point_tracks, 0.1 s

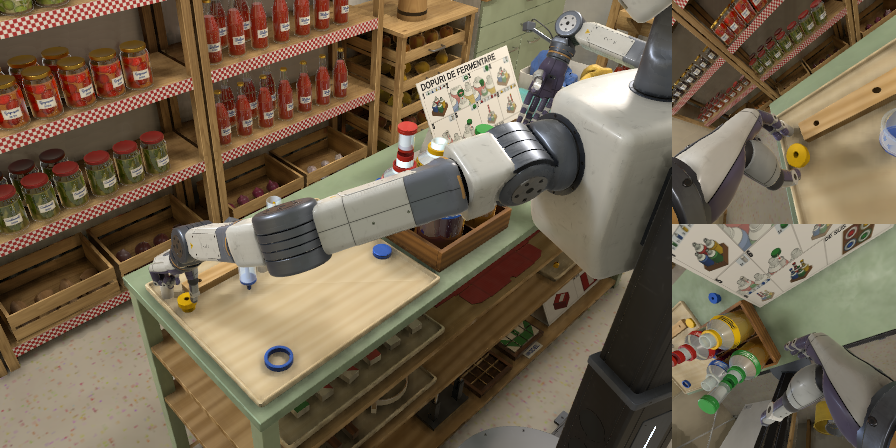R 487 -300 1541, -48 76 -44, -2 50 87, 96, tips 15 -12 123, 21 106 124, 4 106 125, -13 107 122, -28 104 102. L -326 139 1300, -1 80 60, 74 41 -53, 55, tips 15 -12 124, 24 -83 126, 7 -82 126, -10 -40 66, -21 -39 60. Base. Camera 963, 0 -80 -61
0: (543.0, 74.0, 1.594)
1: (534.3, 88.9, 1.490)
2: (521.0, 119.5, 1.591)
3: (0.015, -0.012, 0.123)
4: (0.021, 0.106, 0.124)
5: (0.004, 0.106, 0.125)
6: (-0.013, 0.107, 0.122)
7: (-0.028, 0.104, 0.102)
10: (173.6, 244.4, 1.228)
11: (193.1, 296.5, 1.280)
12: (171.7, 280.1, 1.320)
13: (0.015, -0.012, 0.124)
14: (0.024, -0.083, 0.126)
15: (0.007, -0.082, 0.126)
16: (-0.010, -0.040, 0.066)
17: (-0.021, -0.039, 0.060)
base: (0.000, 0.000, 0.000)

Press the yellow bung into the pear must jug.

0: (543.0, 73.9, 1.594)
1: (534.2, 88.9, 1.491)
2: (521.0, 119.5, 1.591)
10: (174.9, 249.4, 1.236)
11: (192.9, 299.8, 1.291)
12: (174.3, 285.5, 1.326)
13: (0.015, -0.016, 0.124)
14: (0.024, -0.080, 0.126)
15: (0.007, -0.080, 0.125)
16: (-0.010, -0.040, 0.065)
17: (-0.021, -0.039, 0.059)
